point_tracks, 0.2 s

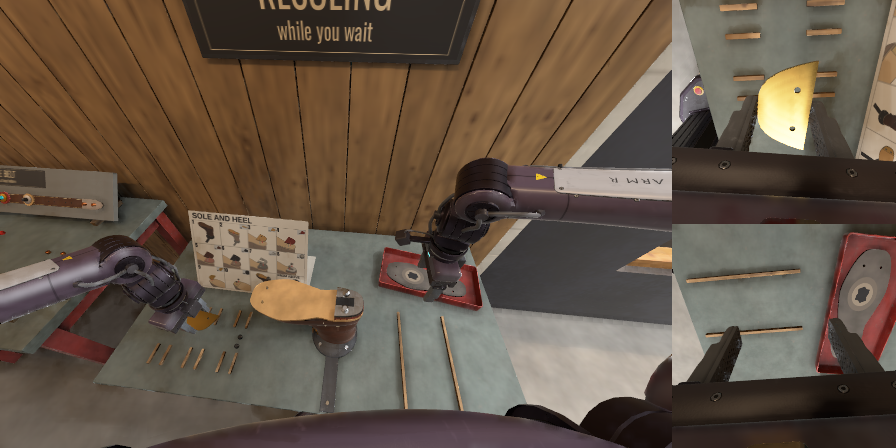R 217 135 542, 0 68 74, 10 -73 67, 80. L -372 256 603, 0 67 74, 24 -72 65, 47. Base. Camera 799, 0 -68 -74
0: (442.4, 249.9, 0.453)
1: (428.6, 298.8, 0.508)
2: (421.6, 261.5, 0.575)
10: (172.7, 299.3, 0.514)
11: (204.3, 306.0, 0.625)
12: (188.5, 330.8, 0.581)
base: (0.000, 0.000, 0.000)

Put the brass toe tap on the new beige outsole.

10: (172.1, 287.1, 0.484)
11: (207.1, 299.8, 0.589)
12: (187.2, 318.6, 0.556)
